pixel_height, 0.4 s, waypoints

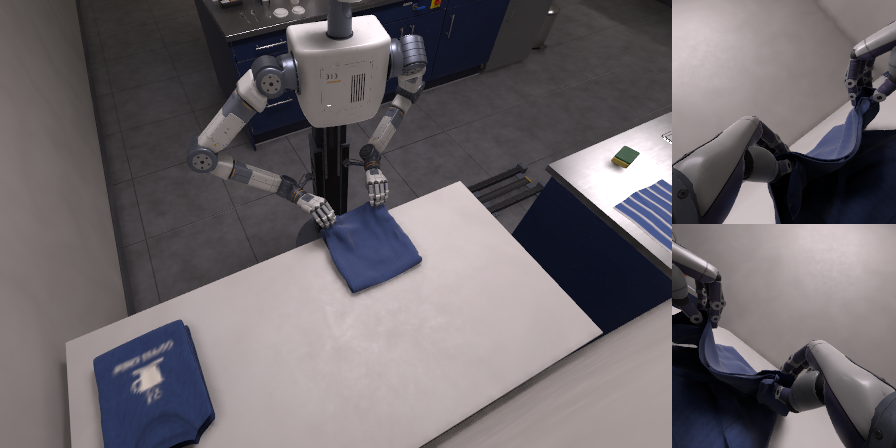R -20 1081 796, 58 65 -49, 50 -76 -42, 4, tips 16 38 124, 21 57 126, 4 57 125, -12 51 122, -27 53 109. L 140 1078 876, 6 64 -76, -5 77 64, 0, tips 14 -39 125, 20 -53 126, 3 -51 126, -12 -47 121, -28 -49 110. Base. Camera 1183, 0 81 59, 100 0 0

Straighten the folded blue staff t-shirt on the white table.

R330221098500498499496t501513495i500492497m500497499r500500500l500500500 L367205107500502500500t503481493i500512495m501506497r500500500l500499500 B500500500
